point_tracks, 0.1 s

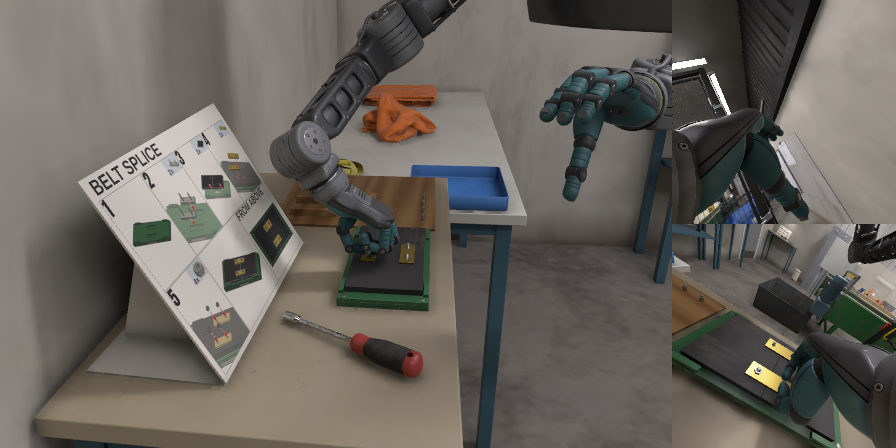R 57 55 1026, 3 88 47, 99 3 -13, 0, tips 18 34 106, 19 55 108, 7 43 74, -10 40 66. L 228 -71 609, -53 78 -33, 40 58 71, 96, tips 15 12 123, 21 -106 124, 4 -106 125, -13 -107 122. Base. Camera 479, -2 -92 -39
0: (368.3, 190.9, 0.970)
1: (363.0, 255.3, 1.027)
2: (374.9, 255.7, 1.025)
3: (0.018, 0.034, 0.106)
4: (0.019, 0.055, 0.108)
5: (0.007, 0.043, 0.074)
6: (-0.010, 0.040, 0.066)
10: (609.0, 69.0, 0.649)
11: (570.8, 188.3, 0.650)
12: (554.8, 111.1, 0.568)
13: (0.015, 0.012, 0.123)
14: (0.021, -0.106, 0.124)
15: (0.004, -0.106, 0.125)
16: (-0.013, -0.107, 0.122)
base: (0.000, 0.000, 0.000)

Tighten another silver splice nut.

0: (367.6, 190.8, 0.969)
1: (362.6, 254.6, 1.029)
2: (374.1, 256.1, 1.023)
3: (0.019, 0.041, 0.103)
4: (0.021, 0.049, 0.103)
5: (0.007, 0.043, 0.071)
6: (-0.010, 0.040, 0.063)
10: (608.7, 68.9, 0.649)
11: (570.4, 188.2, 0.650)
12: (554.3, 110.9, 0.568)
